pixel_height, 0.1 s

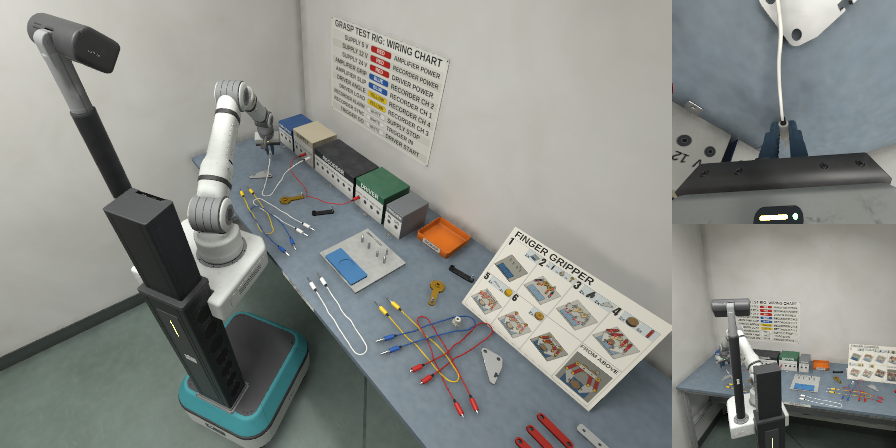R -312 960 1546, -2 94 34, -100 0 -7, 12. Base. Camera 1015, 0 68 73, 100 -1 0

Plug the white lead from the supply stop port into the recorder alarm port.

R270140114500506500488 B500500500
